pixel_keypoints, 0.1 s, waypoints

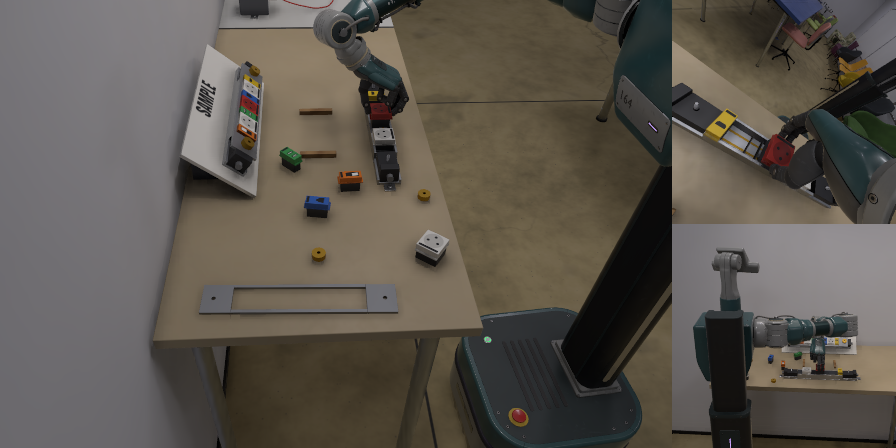R 101 -261 1230, 0 72 70, 100 -4 4, 39, tips 15 21 124, 24 74 125, 6 75 125, -11 43 56, -22 41 51. Base. Camera 744, 2 -71 -70

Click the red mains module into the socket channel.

R546260506533333506552332506t503529491i499483496m500485495r500500500l501500500 B500500500
